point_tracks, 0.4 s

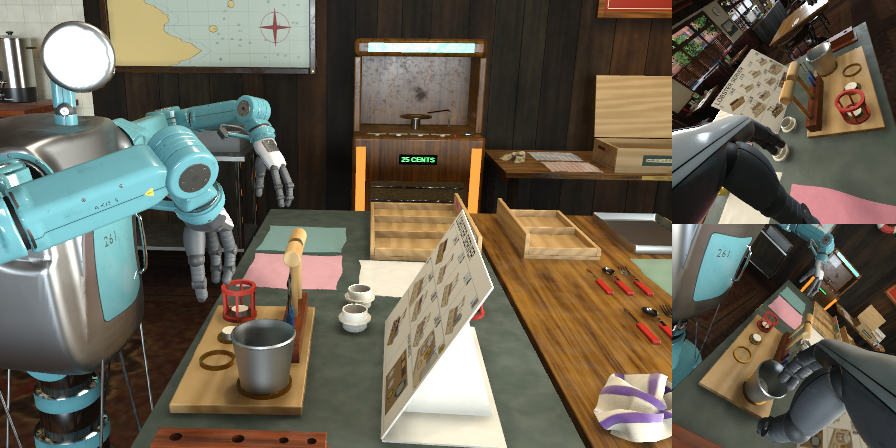R -179 84 898, 0 96 28, 19 -27 94, 50, tips 16 14 125, 21 80 126, 4 79 125. L -157 -67 1517, -3 96 29, -62 -24 74, 95, tips 15 8 124, 21 -101 125, 4 -102 125. Base. Camera 601, 1 -96 -28
0: (205.6, 200.4, 0.864)
1: (200.7, 290.9, 0.865)
2: (219.0, 273.1, 0.931)
3: (0.016, 0.014, 0.125)
4: (0.021, 0.080, 0.126)
5: (0.004, 0.079, 0.125)
10: (269.7, 146.3, 1.482)
11: (257.4, 190.7, 1.560)
12: (283.2, 200.6, 1.474)
13: (0.015, 0.008, 0.124)
14: (0.021, -0.101, 0.125)
15: (0.004, -0.102, 0.125)
base: (0.000, 0.000, 0.000)

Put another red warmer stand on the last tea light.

0: (205.7, 200.5, 0.864)
1: (200.7, 291.0, 0.865)
2: (219.0, 273.1, 0.931)
10: (273.5, 146.4, 1.494)
11: (256.0, 189.6, 1.567)
12: (287.6, 200.4, 1.495)
13: (0.015, 0.007, 0.124)
15: (0.004, -0.101, 0.125)
